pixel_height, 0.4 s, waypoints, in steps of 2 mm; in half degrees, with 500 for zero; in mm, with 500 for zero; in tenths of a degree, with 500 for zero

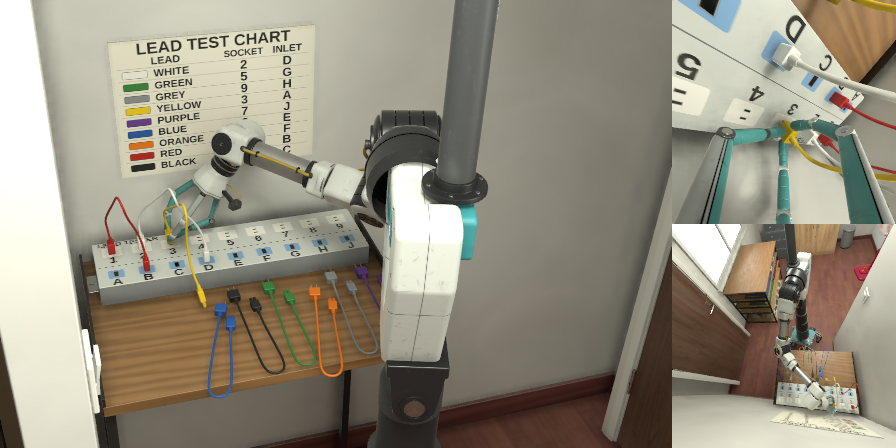R -329 1224 1770, -56 83 -8, -77 -55 -31, 13, tips 0 -4 195, 16 8 198, -15 8 199. Base. Camera 2116, 2 56 83, 100 -3 0

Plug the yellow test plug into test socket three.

R173240438500500499508t500512494i466481485m534481484 B500501501
